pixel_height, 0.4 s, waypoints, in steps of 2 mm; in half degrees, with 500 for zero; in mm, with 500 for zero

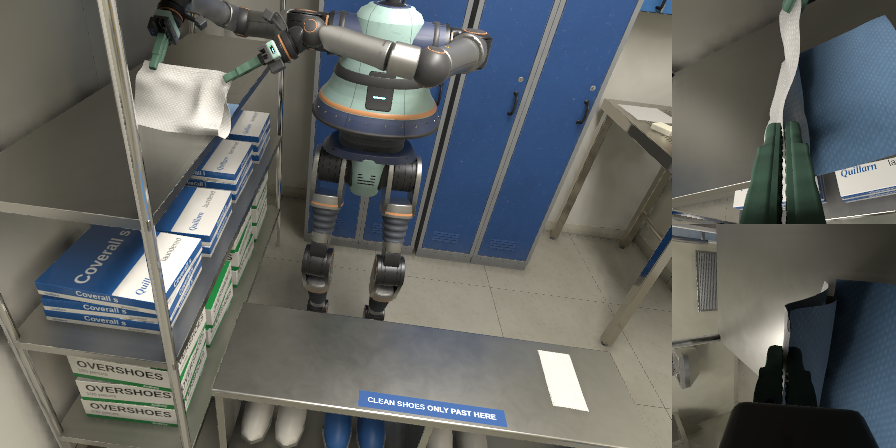R -414 370 1139, -8 61 -79, 6 80 60, 2. L -224 367 1098, -85 51 -14, 8 38 92, 2. Camera 1541, 5 58 82, 100 -9 0

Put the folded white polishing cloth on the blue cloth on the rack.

R165078562522500498498 L237088562512520508498
